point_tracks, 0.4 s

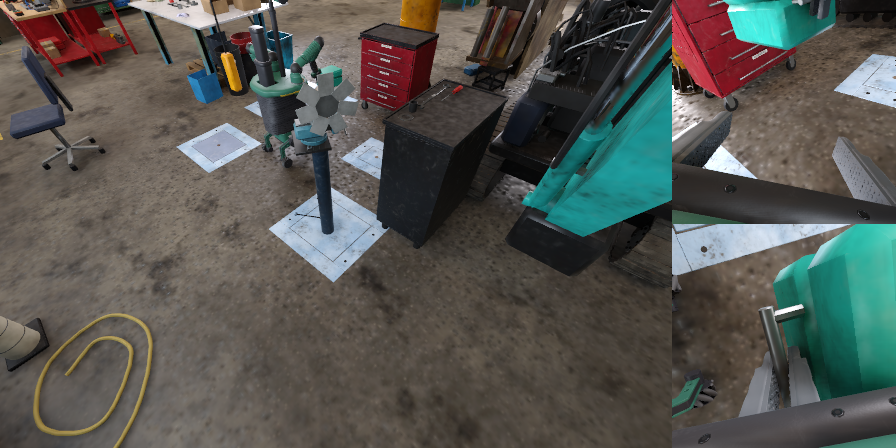R -177 -1511 3009, 25 46 85, 70 -69 17, 11. L -478 -1534 3106, 93 16 33, -6 96 -28, 110. Base. Camera 1703, -4 -65 -76
0: (315.1, 72.1, 2.907)
1: (317.5, 83.3, 3.007)
2: (319.6, 81.5, 3.012)
10: (281.1, 81.2, 3.066)
11: (291.2, 89.6, 3.088)
12: (292.5, 80.0, 3.125)
base: (0.000, 0.000, 0.000)

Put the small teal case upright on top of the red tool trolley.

0: (314.5, 69.9, 2.888)
1: (317.8, 80.6, 2.990)
2: (319.1, 79.4, 2.992)
10: (280.7, 79.2, 3.050)
11: (290.9, 87.6, 3.072)
12: (292.1, 78.0, 3.109)
